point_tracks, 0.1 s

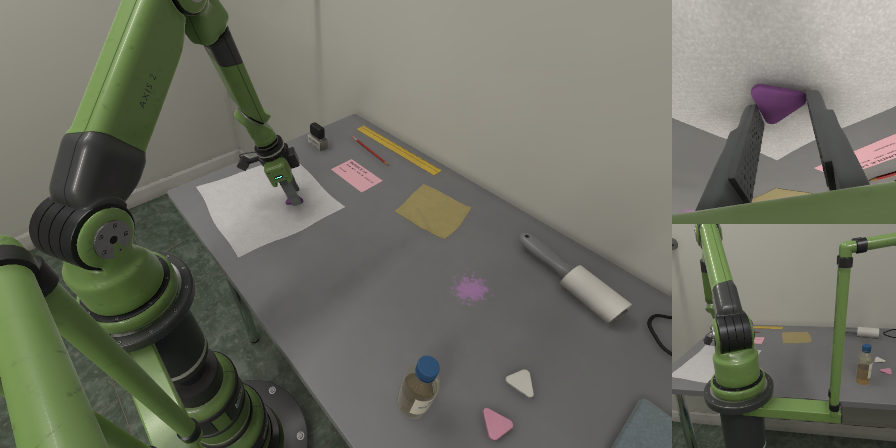R -98 -67 867, 29 64 71, -16 -70 69, 39. Camera 588, 0 -70 -71
0: (275.4, 158.6, 0.781)
1: (296.1, 204.0, 0.846)
2: (294.3, 188.5, 0.887)

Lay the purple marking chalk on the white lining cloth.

0: (276.1, 161.1, 0.786)
1: (296.5, 207.5, 0.848)
2: (294.4, 189.4, 0.895)
